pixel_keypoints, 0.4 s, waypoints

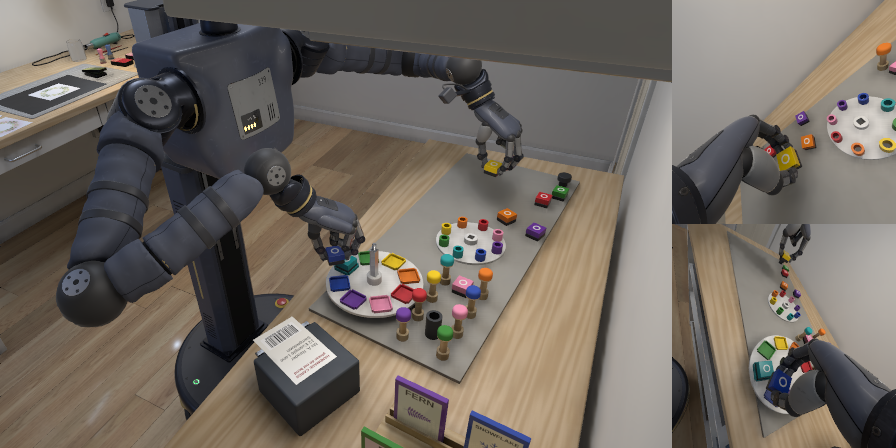R -2 51 946, 4 82 57, 97 -17 17, 25, tips 15 27 125, 24 67 125, 6 66 126, -10 42 56, -22 42 51. L 348 -129 1123, 4 82 57, -78 -34 53, 25, tips 15 -25 124, 24 -64 126, 6 -65 125, -10 -43 56, -22 -42 51. Base. Camera 1479, -4 -82 -58

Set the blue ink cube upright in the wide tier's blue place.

R500483491494565495511563489t502520494i499491497m500489496r500499501l501499501 L665334500650409497663414504t501480495i498512497m499509496r500500500l500500500 B500500500
